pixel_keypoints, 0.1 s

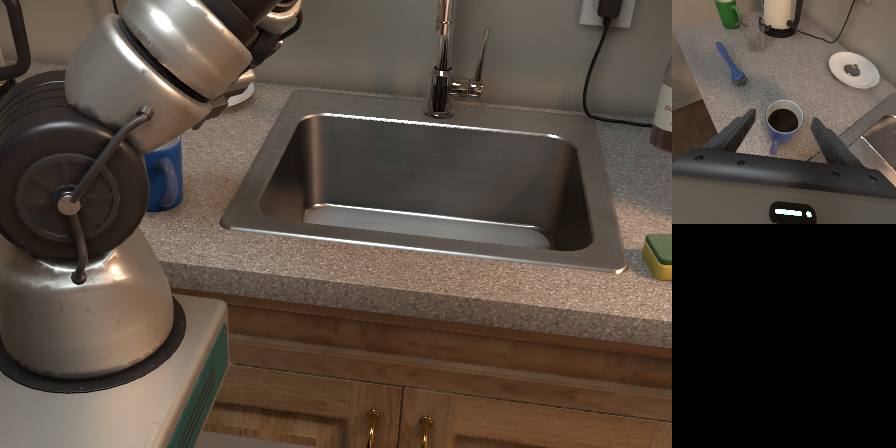R -234 -125 1143, -49 32 81, 76 -30 58, 103. Camera 766, 3 -86 -50

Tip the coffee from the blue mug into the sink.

R349329524277404523357369521
